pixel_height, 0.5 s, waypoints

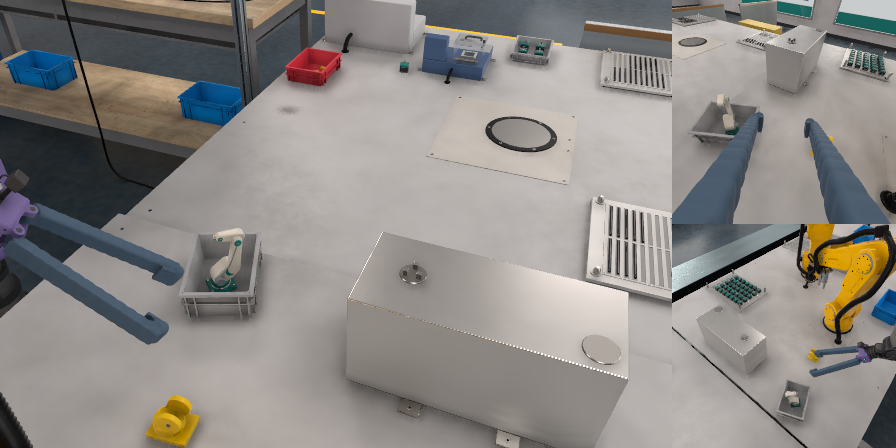R -308 744 710, 74 67 2, 2 1 -100, 110. Camera 912, 0 63 78, 100 0 0

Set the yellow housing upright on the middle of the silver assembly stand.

R136380125499531506500
